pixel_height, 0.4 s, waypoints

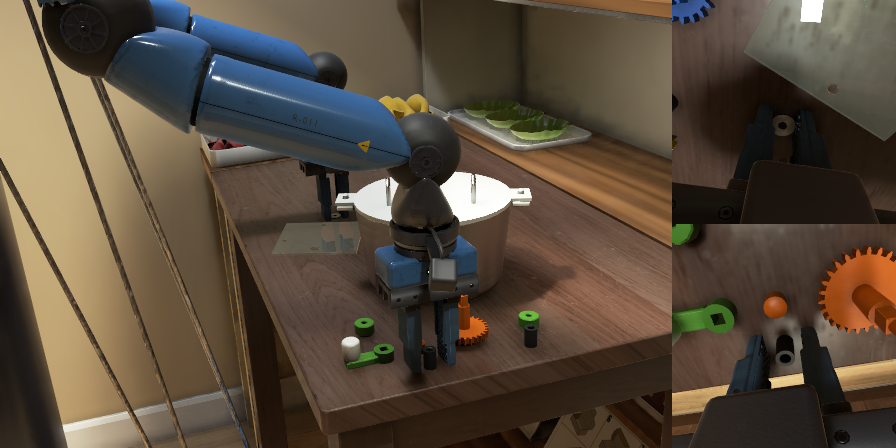R 67 430 714, 0 100 -1, 96 0 26, 28. L -36 435 1193, 0 100 0, -96 0 -26, 18. Base. Camera 447, -3 36 93, 100 8 0

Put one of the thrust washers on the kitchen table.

R429352017500500500500 L334210012500499500515 B500500500
